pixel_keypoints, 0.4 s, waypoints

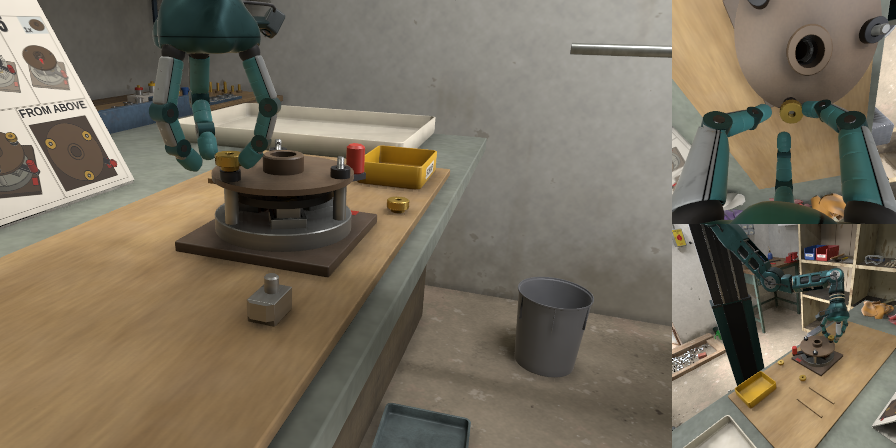R -120 -72 549, -1 95 33, 41 30 -86, 40, tips 0 -26 152, 28 16 154, -23 13 153. Base. Camera 237, 2 -94 -34

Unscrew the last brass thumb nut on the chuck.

R369196492355388457397393533t500500500i488493496m500500500 B500500499
